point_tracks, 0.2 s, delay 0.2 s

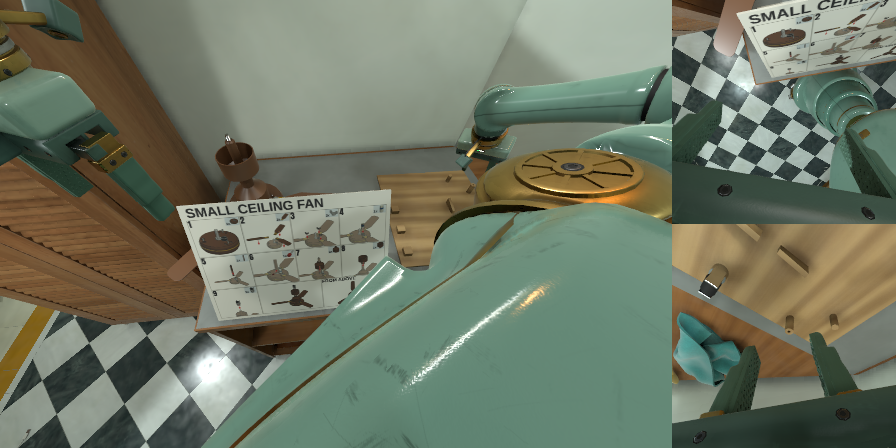R 396 -156 631, 34 37 86, -78 -40 48, 48. L -248 -32 252, 0 58 81, 96 24 -17, 110. Base. Head -46 54. Camera 1394, 0 -58 -81
0: (485.5, 137.9, 0.528)
1: (488.7, 171.2, 0.615)
2: (462.7, 164.6, 0.648)
10: (-25.0, 74.8, 0.154)
11: (162.4, 207.5, 0.241)
12: (70.9, 182.3, 0.263)
base: (0.000, 0.000, 0.000)
head: (-0.800, 0.950)

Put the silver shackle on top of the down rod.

0: (512.0, 145.6, 0.519)
1: (503.5, 188.1, 0.599)
2: (482.6, 173.8, 0.637)
10: (-24.8, 75.0, 0.154)
11: (162.3, 207.5, 0.241)
12: (71.0, 182.3, 0.263)
